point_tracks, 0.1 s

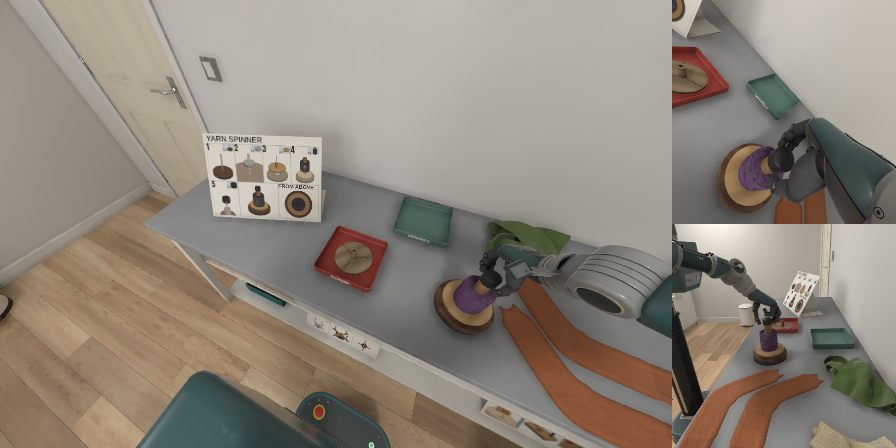R 355 126 508, -4 67 74, 11 -74 67, 44, tips 15 17 124, 24 76 125, 6 76 126, -10 41 65, -22 39 60. Base. Camera 634, 0 -67 -75
0: (527.2, 247.5, 0.419)
1: (496.9, 291.8, 0.487)
2: (486.7, 266.4, 0.529)
3: (0.015, 0.017, 0.124)
4: (0.024, 0.076, 0.125)
5: (0.006, 0.076, 0.126)
6: (-0.010, 0.041, 0.065)
7: (-0.022, 0.039, 0.060)
base: (0.000, 0.000, 0.000)

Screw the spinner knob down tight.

0: (527.3, 246.1, 0.419)
1: (501.2, 290.8, 0.487)
2: (483.2, 265.5, 0.529)
4: (0.024, 0.077, 0.125)
6: (-0.010, 0.040, 0.066)
7: (-0.021, 0.038, 0.059)
